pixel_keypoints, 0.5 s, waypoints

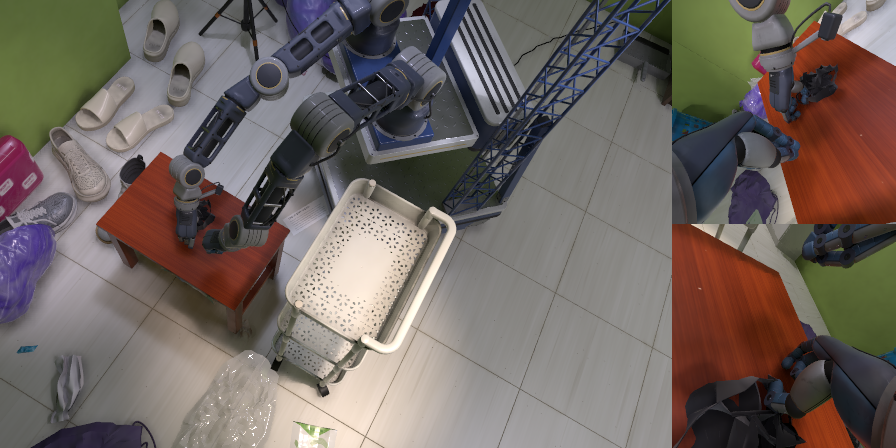R -405 37 1569, -16 40 90, -1 91 -41, 11, tips 14 23 90, 15 56 91, 5 36 62, -9 34 56. L -300 65 1463, 0 45 89, 96 24 -12, 0, tips 13 -39 104, 21 -42 106, 5 -40 104, -8 -34 54. Camera 1842, 16 -40 -90

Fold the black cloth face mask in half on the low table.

R353492500357512499356523501t500505500i501491500m500500499r500500499 L377505500390536500381533500t500497499i499504499m500501499r500500500
